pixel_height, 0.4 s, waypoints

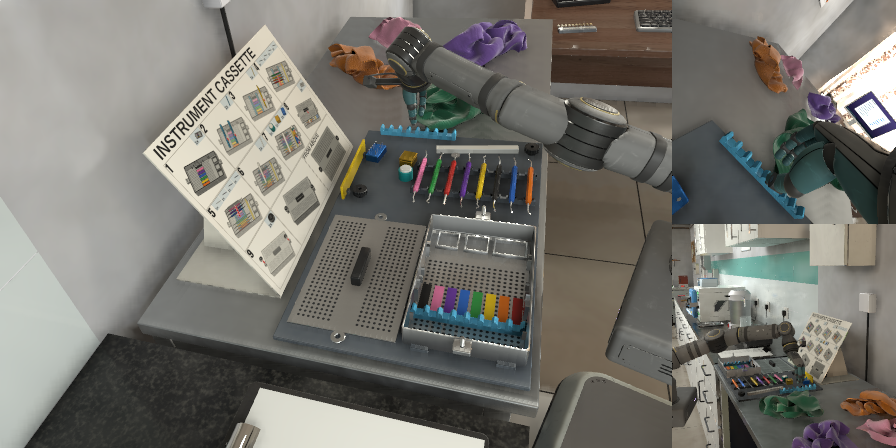R 101 584 962, 0 100 0, 29 0 96, 20, tips 13 24 104, 18 56 105, 3 58 105. Base. Camera 642, -7 67 74, 99 11 0

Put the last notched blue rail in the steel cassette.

R415129023500500500501t500498500i500500501m500498500 B500500500
